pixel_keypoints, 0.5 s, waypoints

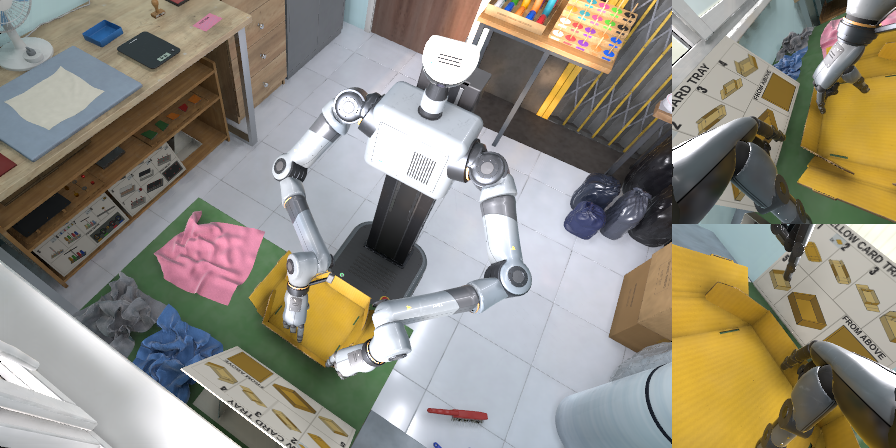R -113 304 1271, -8 51 86, -16 84 -51, 66, tips 17 -13 122, 28 96 126, 6 44 75, -13 40 67. L 38 376 1115, 7 50 86, 97 -22 5, 71, tips 16 13 122, 29 -106 124, 6 -44 75, -13 -41 67. Base. Camera 1274, 8 -53 -84

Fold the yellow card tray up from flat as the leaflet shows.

R483589481486591484475632480t500501501i501509498m500500500r500500500 L501708494523718491488727496t500500500i500500500m500500500r500500500 B500500500
